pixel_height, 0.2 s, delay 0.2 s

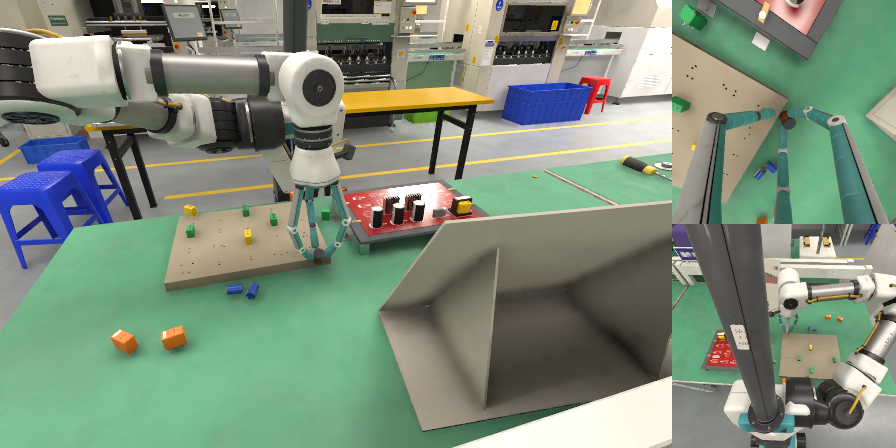R -34 374 513, 0 100 0, 27 0 -96, 21, tips 0 -22 199, 14 5 202, -14 6 202. Base. Camera 398, 0 53 85, 100 0 0

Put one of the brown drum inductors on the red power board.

R316247024500500500485t500500500i488498497m512498497 B500500500
